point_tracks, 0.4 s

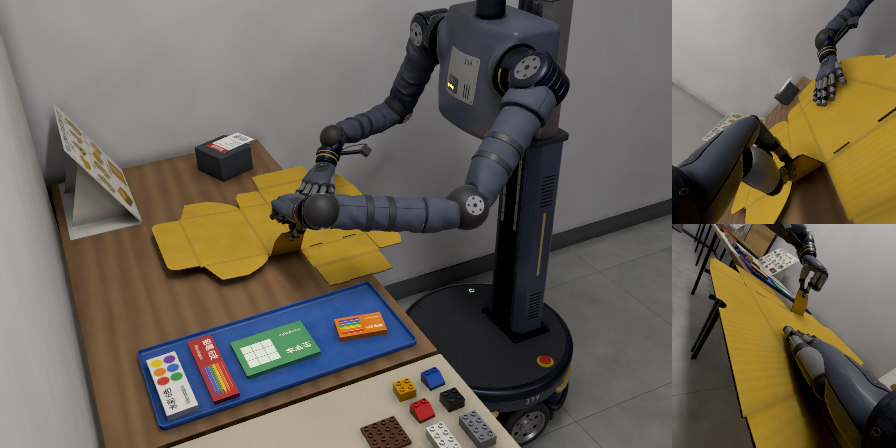R -37 -29 1938, -6 98 18, -29 16 -94, 29, tips 56 104 74, 27 143 98, 4 153 102, -18 145 98, -40 123 85. L -105 13 1644, -27 62 73, 35 78 -53, 0, tips 15 -28 123, 19 -39 121, 6 -45 63, -10 -42 56, -22 -42 51. Base. Camera 1733, -5 -85 -52
0: (323.9, 167.6, 1.916)
1: (324.1, 210.9, 1.961)
2: (318.4, 213.6, 1.915)
3: (0.056, 0.104, 0.074)
4: (0.027, 0.143, 0.098)
5: (0.004, 0.153, 0.102)
6: (-0.018, 0.145, 0.098)
7: (-0.040, 0.123, 0.085)
10: (301.2, 194.2, 1.556)
11: (289.9, 232.1, 1.639)
12: (287.1, 225.2, 1.650)
13: (0.015, -0.028, 0.123)
14: (0.019, -0.039, 0.121)
15: (0.006, -0.045, 0.063)
16: (-0.010, -0.042, 0.056)
17: (-0.022, -0.042, 0.051)
base: (0.000, 0.000, 0.000)

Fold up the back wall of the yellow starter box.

0: (323.9, 169.2, 1.917)
1: (324.3, 212.2, 1.964)
2: (319.1, 215.1, 1.921)
4: (0.026, 0.142, 0.096)
5: (0.005, 0.147, 0.108)
6: (-0.018, 0.144, 0.098)
10: (313.2, 181.3, 1.595)
11: (294.7, 225.0, 1.652)
12: (292.0, 219.2, 1.666)
13: (0.020, -0.063, 0.108)
14: (0.025, -0.013, 0.102)
17: (-0.021, -0.041, 0.052)
